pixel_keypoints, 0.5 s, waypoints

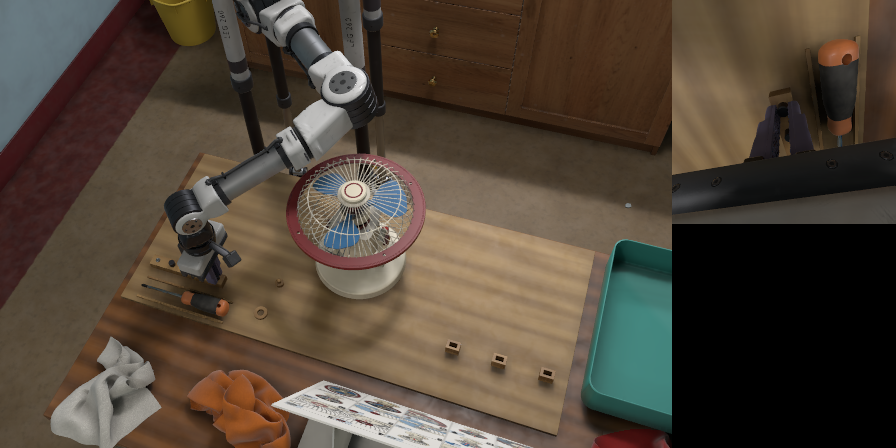R -251 104 1477, 8 56 83, -35 79 -50, 11. Base. Camera 1297, -8 -56 -83

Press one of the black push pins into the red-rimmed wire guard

R401464399413513405414526408 B500500500
